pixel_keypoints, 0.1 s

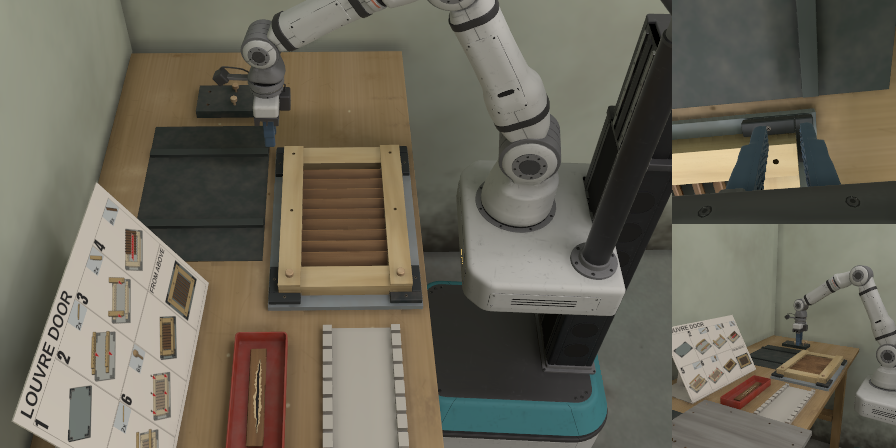R -133 -181 1618, 0 66 75, 0 -75 66, 26. Base. Camera 1175, 0 -66 -75

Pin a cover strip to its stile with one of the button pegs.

R427274521430355520432332520 B500500500
